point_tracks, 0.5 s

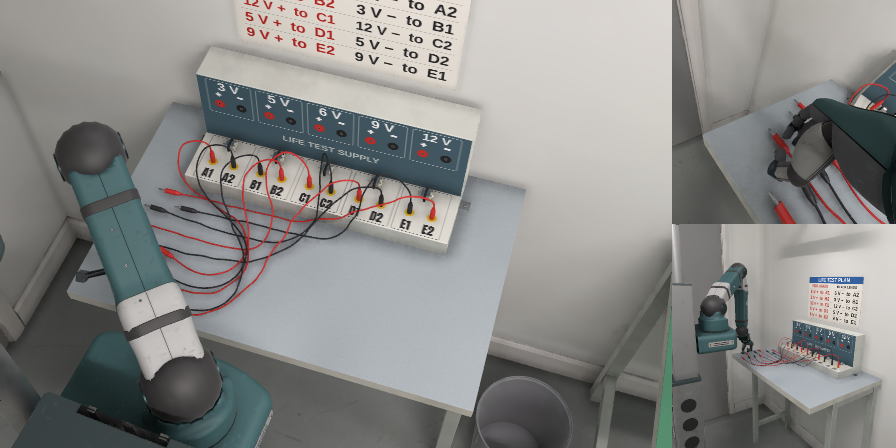R -445 93 1741, -29 55 78, -8 -83 55, 10, tips 17 29 106, 18 65 107, 6 43 74. Base. Camera 1517, 0 -55 -83
0: (122.2, 237.3, 1.647)
1: (115.8, 275.2, 1.733)
2: (116.7, 262.7, 1.749)
3: (0.017, 0.029, 0.106)
4: (0.018, 0.065, 0.107)
5: (0.006, 0.043, 0.074)
base: (0.000, 0.000, 0.000)

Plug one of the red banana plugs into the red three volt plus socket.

0: (128.8, 240.3, 1.669)
1: (118.3, 274.9, 1.756)
2: (120.0, 264.3, 1.770)
3: (0.017, 0.034, 0.106)
4: (0.018, 0.061, 0.107)
